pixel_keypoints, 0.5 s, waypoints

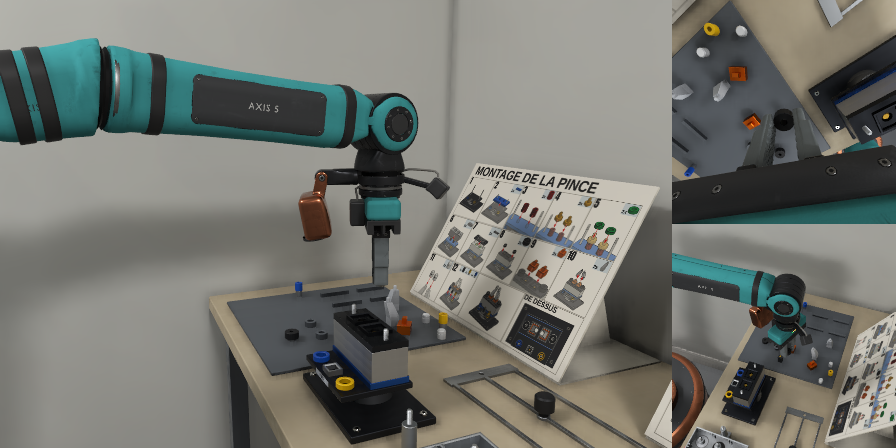R 67 75 826, 1 98 20, 1 20 -98, 22. Camera 364, -1 -98 -19

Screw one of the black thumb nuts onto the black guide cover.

R517448371516578363519585386
